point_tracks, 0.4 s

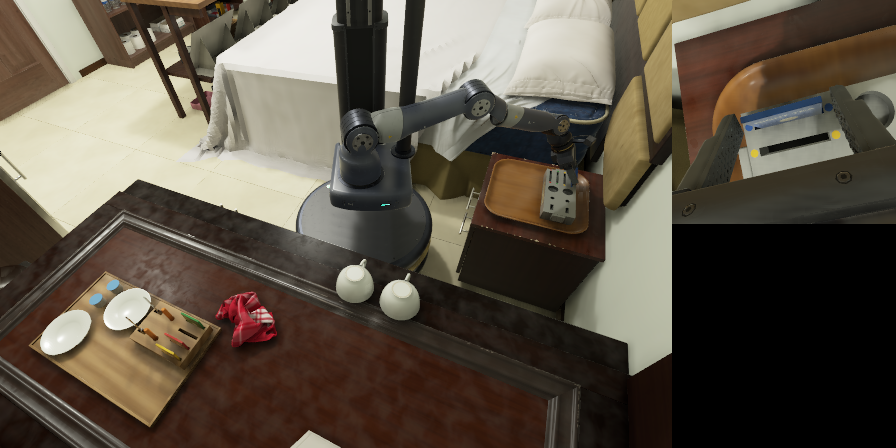R 875 -186 1290, 60 68 43, -39 71 -58, 72. Base. Camera 996, -8 -65 -75
0: (563.1, 147.1, 1.239)
1: (573.5, 164.6, 1.317)
2: (573.5, 180.5, 1.264)
base: (0.000, 0.000, 0.000)

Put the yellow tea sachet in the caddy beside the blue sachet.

0: (565.1, 139.8, 1.181)
1: (576.2, 159.2, 1.258)
2: (574.8, 175.4, 1.206)
